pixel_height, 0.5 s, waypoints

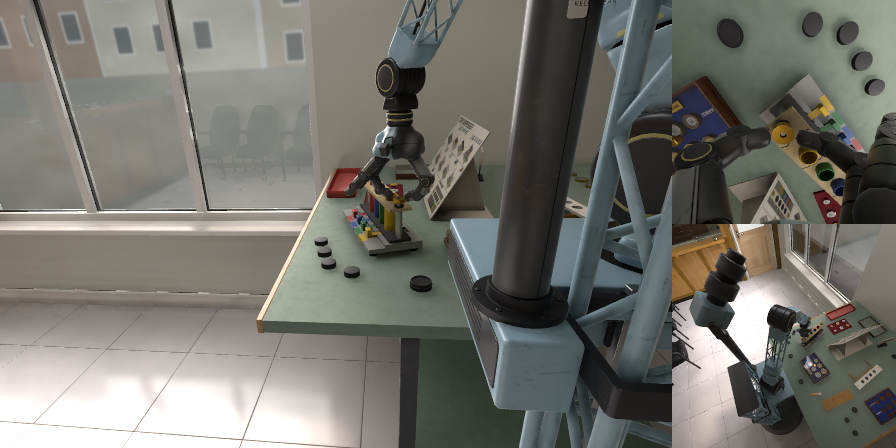R 140 296 881, 0 100 0, -85 0 53, 30, tips 0 -28 158, 30 124 158, 0 26 160, -30 125 157. Base. Camera 441, -2 38 93, 100 5 0

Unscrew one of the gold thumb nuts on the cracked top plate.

R398197145500496500477t500502499i500501499m500495499r500500500
